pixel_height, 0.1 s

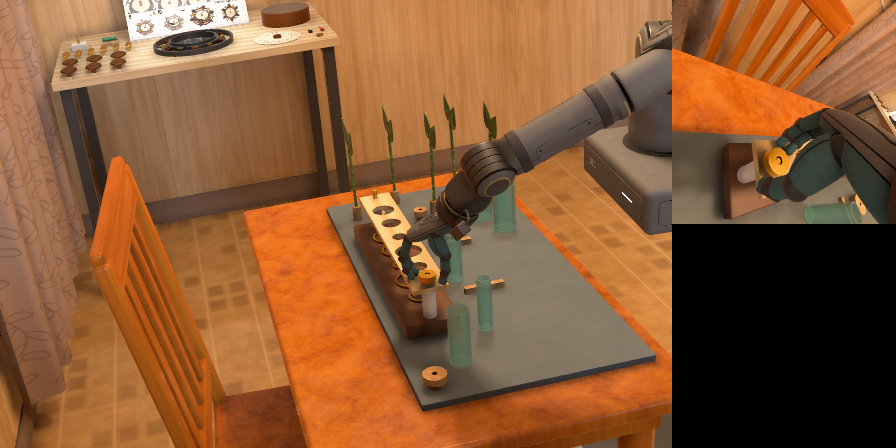R 62 732 1306, 0 100 0, -84 0 54, 40, tips 13 13 104, 18 65 105, 3 66 105. Base. Camera 845, -5 43 90, 99 11 0

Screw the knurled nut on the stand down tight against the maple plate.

R427274113500454500501t500500500i500500500m500500500 B500500500
